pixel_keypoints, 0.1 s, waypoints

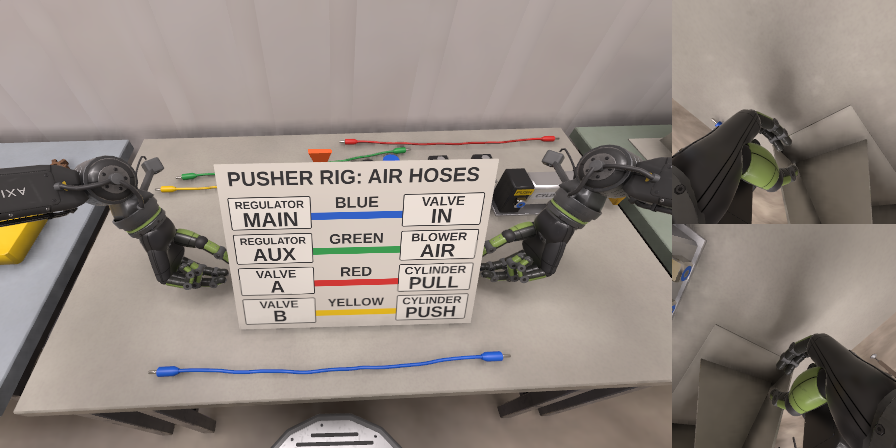R 263 66 588, -88 39 26, 47 69 55, 29, tips 15 25 125, 23 69 125, 6 69 125, -10 40 66, -22 39 59. L -200 76 588, 88 36 29, 47 -71 -53, 29, tips 15 -25 125, 23 -69 125, 6 -69 125, -10 -40 66, -21 -39 59. Base. Camera 597, 0 -61 -79

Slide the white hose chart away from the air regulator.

R699531523626551530634579532t500500500m500500500r500500499l501500500 L334542524407559530397587532t500500500i500500500m500500500r500500500l500500499 B500500500
